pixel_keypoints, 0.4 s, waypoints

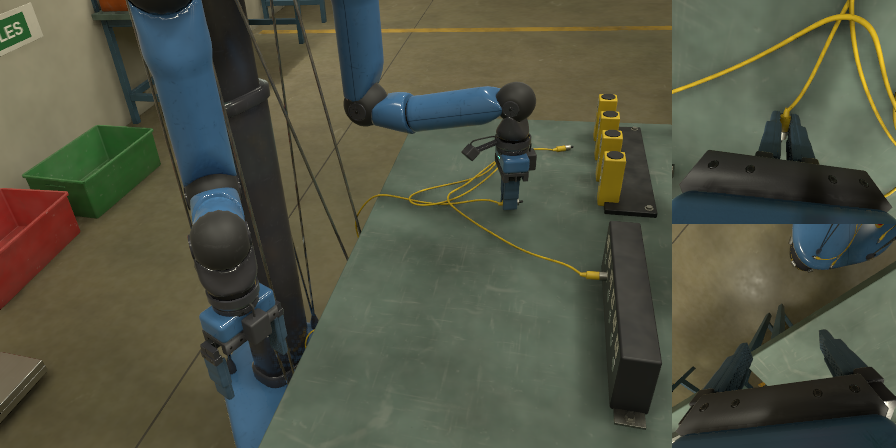R -121 204 874, 10 83 55, 66 -47 58, 94. L 365 -48 1276, 10 83 55, 3 -56 83, 13. Base. Camera 1530, -10 -83 -55

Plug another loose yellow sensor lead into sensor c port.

R400616500 L685342497681417493682424502 B500500500
